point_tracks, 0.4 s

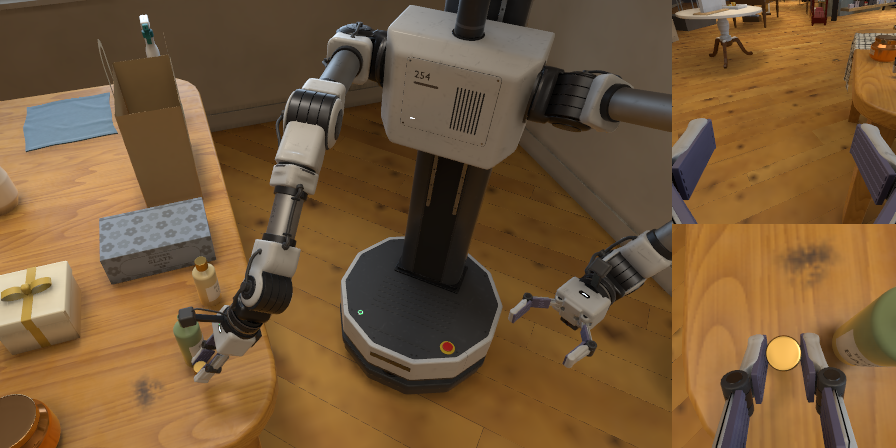R -243 261 922, -59 69 41, -31 -67 68, 24. L 325 186 815, -81 46 -37, -58 -53 62, 96. Camera 919, 1 -71 -71
0: (235.4, 326.1, 0.873)
1: (203.3, 376.7, 0.907)
2: (200.2, 355.9, 0.937)
10: (583.3, 299.9, 0.859)
11: (508.1, 315.2, 0.850)
12: (567.8, 363.4, 0.779)

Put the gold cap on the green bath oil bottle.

0: (226.7, 267.6, 0.834)
1: (193.6, 318.3, 0.876)
2: (191.8, 309.3, 0.889)
10: (583.3, 299.7, 0.859)
11: (508.1, 315.1, 0.851)
12: (567.9, 363.3, 0.779)
